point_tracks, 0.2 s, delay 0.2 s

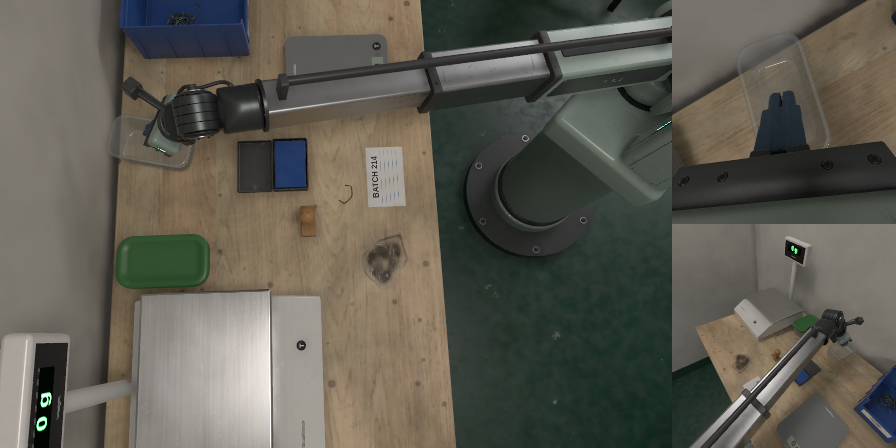R -343 -172 987, -59 -2 81, 31 -93 20, 1. Camera 1035, 1 -21 -98
0: (174.2, 122.5, 0.890)
1: (150.1, 136.2, 0.985)
2: (154.3, 126.2, 0.989)

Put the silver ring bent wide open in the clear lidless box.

0: (180.0, 128.9, 0.924)
1: (156.2, 141.4, 1.019)
2: (160.1, 131.9, 1.023)
